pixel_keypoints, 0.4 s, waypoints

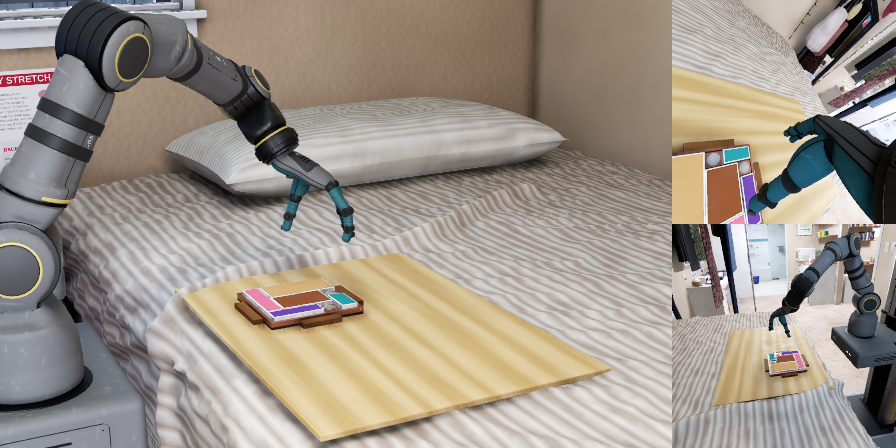R -27 6 1494, 2 96 27, 89 10 -44, 81, tips 13 -10 103, 18 89 104, 3 90 105. Base. Camera 546, -2 -96 -27

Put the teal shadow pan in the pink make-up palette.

done
